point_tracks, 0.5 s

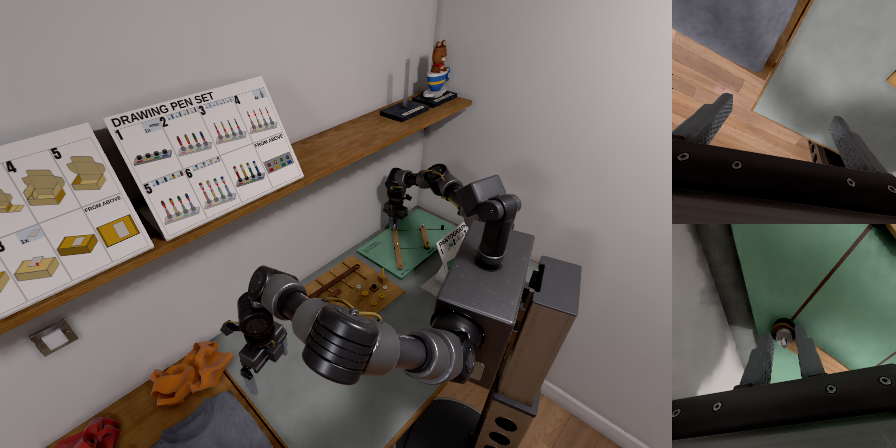R 291 9 1908, 4 80 60, 76 37 -54, 26. L -164 357 942, 4 80 59, 49 -53 69, 110. Base. Camera 1201, -4 -80 -59
0: (394.8, 204.7, 1.836)
1: (389.6, 223.1, 1.920)
2: (397.4, 226.4, 1.895)
10: (260.5, 337.6, 0.871)
11: (283.5, 348.1, 0.987)
12: (251.1, 390.2, 0.898)
base: (0.000, 0.000, 0.000)

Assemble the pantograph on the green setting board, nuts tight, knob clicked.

0: (395.0, 202.4, 1.825)
1: (389.7, 221.0, 1.909)
2: (397.5, 224.3, 1.885)
10: (260.5, 337.7, 0.871)
11: (283.5, 348.2, 0.987)
12: (251.0, 390.3, 0.898)
